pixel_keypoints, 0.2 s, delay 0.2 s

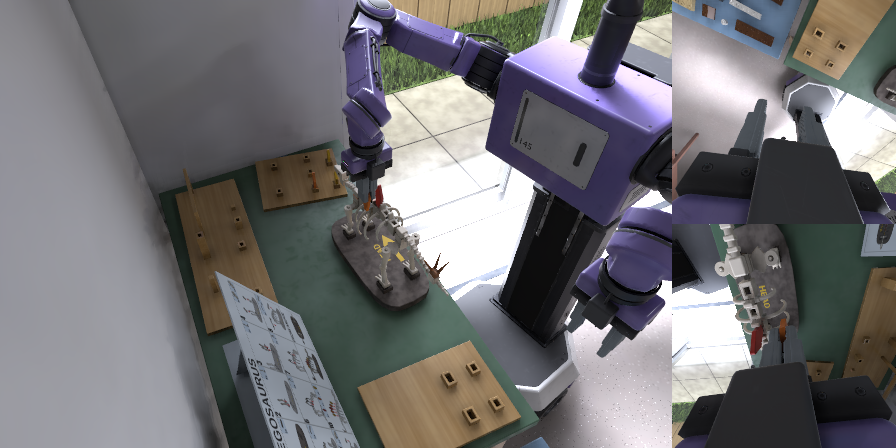R 66 -66 1089, 4 67 74, -88 38 -29, 7. L 378 163 742, 4 68 74, -59 -58 56, 40. Base. Camera 1822, -4 -67 -74

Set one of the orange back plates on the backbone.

R549386506555446506541454504 L783592500 B500500500
